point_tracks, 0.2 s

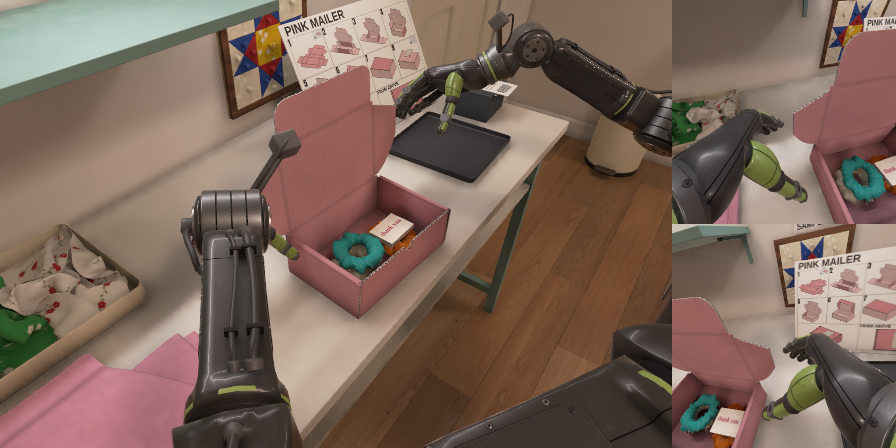R 154 -197 899, -53 84 7, -67 -47 57, 90, tips 15 -6 125, 21 99 125, 4 99 125, -13 100 122, -27 96 106. L -106 15 678, 34 35 87, 79 40 -47, 96, tips 15 12 123, 21 -104 125, 4 -106 125, -13 -106 122, -28 -104 102. Base. Camera 596, 0 -77 -64
0: (453.7, 60.2, 0.891)
1: (442.0, 127.2, 0.868)
2: (396.0, 106.6, 0.930)
3: (0.015, -0.006, 0.125)
4: (0.021, 0.099, 0.125)
5: (0.004, 0.099, 0.125)
6: (-0.013, 0.100, 0.122)
7: (-0.027, 0.096, 0.106)
10: (210.2, 200.2, 0.573)
11: (289.8, 251.7, 0.651)
12: (230.1, 217.9, 0.705)
13: (0.015, 0.012, 0.123)
14: (0.021, -0.104, 0.125)
15: (0.004, -0.106, 0.125)
16: (-0.013, -0.106, 0.122)
17: (-0.028, -0.104, 0.102)
base: (0.000, 0.000, 0.000)

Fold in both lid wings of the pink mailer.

0: (450.2, 62.9, 0.887)
1: (438.3, 130.3, 0.864)
2: (392.4, 109.4, 0.927)
4: (0.021, 0.099, 0.126)
7: (-0.028, 0.099, 0.104)
10: (217.9, 197.0, 0.581)
11: (295.6, 247.8, 0.659)
12: (235.4, 215.1, 0.713)
14: (0.021, -0.106, 0.124)
